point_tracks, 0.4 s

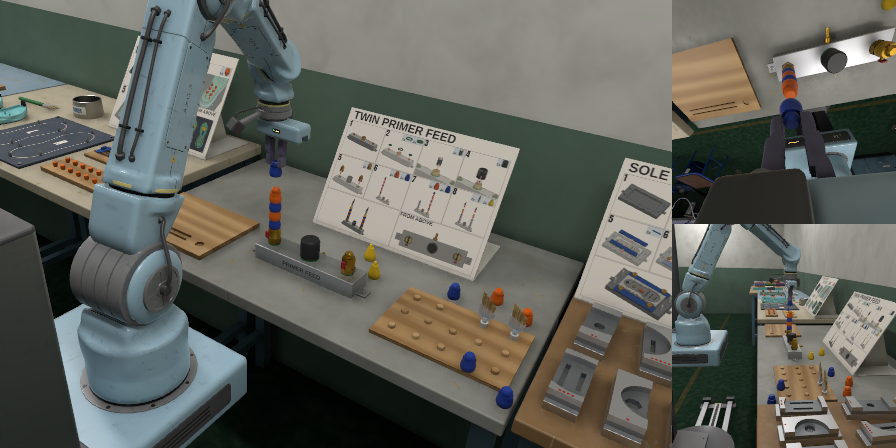R -129 -134 1143, -7 88 47, 83 31 -45, 17. Base. Camera 662, 7 -88 -47
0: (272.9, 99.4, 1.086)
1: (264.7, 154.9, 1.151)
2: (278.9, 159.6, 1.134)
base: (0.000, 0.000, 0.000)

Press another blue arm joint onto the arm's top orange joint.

0: (273.3, 101.2, 1.086)
1: (266.8, 157.0, 1.150)
2: (277.6, 160.6, 1.137)
